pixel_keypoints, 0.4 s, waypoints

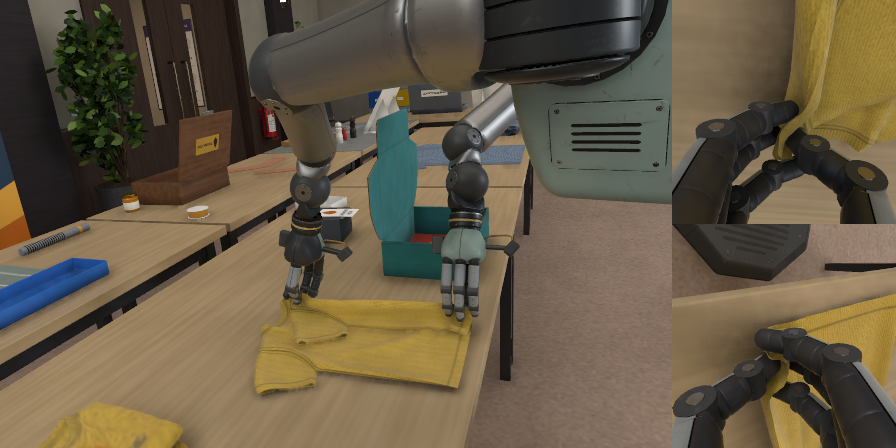R 225 155 907, -7 99 -10, -38 -12 -92, 0, tips 0 -12 143, 23 -11 139, 0 6 148, -23 -8 143. L -75 146 1036, -11 92 38, -37 31 -87, 1, tips 0 9 144, 23 1 144, 0 -9 148, -23 13 139. Base. Camera 480, -9 -95 -30

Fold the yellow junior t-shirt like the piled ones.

R628535522626632523624632523t500522487i500500500m500478489r500492496 L473531519466610521468605516t500473483i500511494m500522490r500500500 B500500500
